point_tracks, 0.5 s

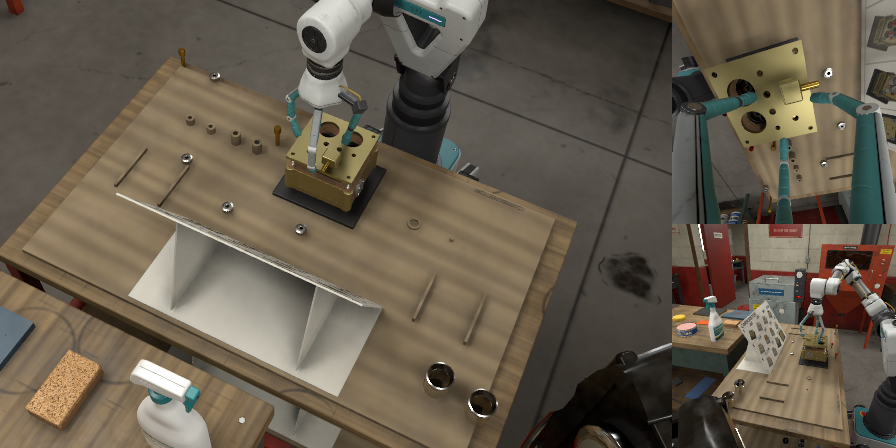R -33 -146 1440, -7 56 82, -94 24 -24, 90, tips 0 -52 199, 44 26 199, -44 25 199. Base. Camera 1250, 7 -56 -83
0: (320.9, 101.8, 1.341)
1: (344.8, 139.6, 1.453)
2: (289.8, 152.1, 1.427)
3: (0.000, -0.052, 0.199)
4: (0.044, 0.026, 0.199)
5: (-0.044, 0.025, 0.199)
base: (0.000, 0.000, 0.000)

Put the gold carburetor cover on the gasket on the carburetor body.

0: (320.5, 106.1, 1.349)
1: (340.9, 144.1, 1.460)
2: (293.4, 155.1, 1.437)
3: (0.000, -0.025, 0.195)
4: (0.015, 0.003, 0.193)
5: (-0.015, 0.003, 0.193)
